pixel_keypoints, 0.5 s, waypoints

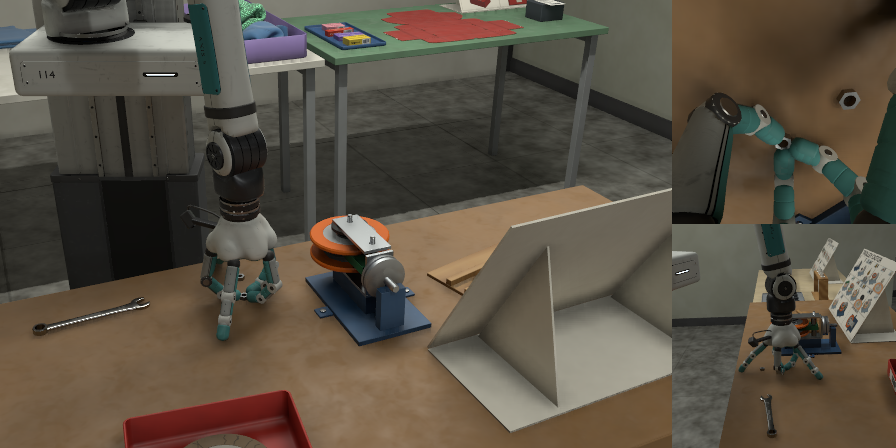R -143 118 1251, -1 89 45, 99 -6 14, 10, tips 0 -14 132, 112 -36 129, 8 10 132, -8 11 132, -112 -36 130. Camera 664, 1 -89 -45

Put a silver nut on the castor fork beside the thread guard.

R405505499403607500415605498t500503498i490503508m498498498r501498498l509503508
